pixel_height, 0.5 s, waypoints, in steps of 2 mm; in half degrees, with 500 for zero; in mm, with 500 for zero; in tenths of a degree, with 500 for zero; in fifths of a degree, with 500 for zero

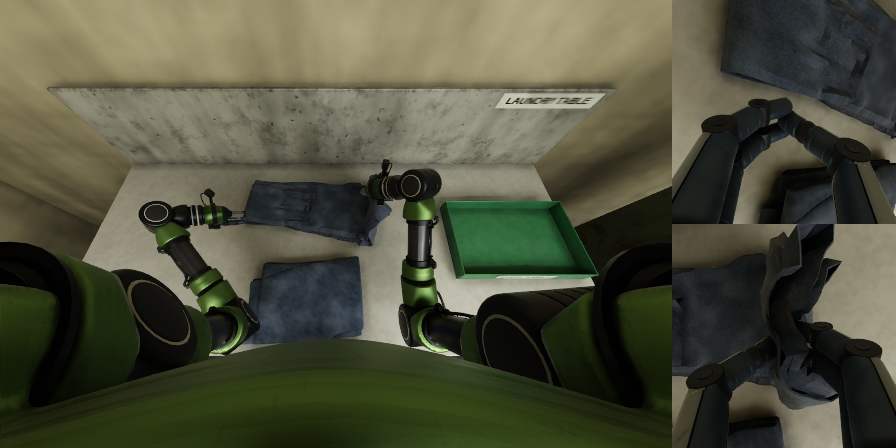R 132 626 426, 3 89 45, 100 1 -8, 4, tips 0 -9 143, 12 11 145, -12 12 145. L -329 693 373, 34 86 38, 92 -39 6, 0, tips 0 3 143, 12 -2 145, -12 -1 145. Base. Head 0 63. Camera 824, 0 89 45, 100 0 0

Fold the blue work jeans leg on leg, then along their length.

R372193101500501499496t500510495i500490496m500491496 L240217065501501501501t500490494i500507496m500509495 B500500500
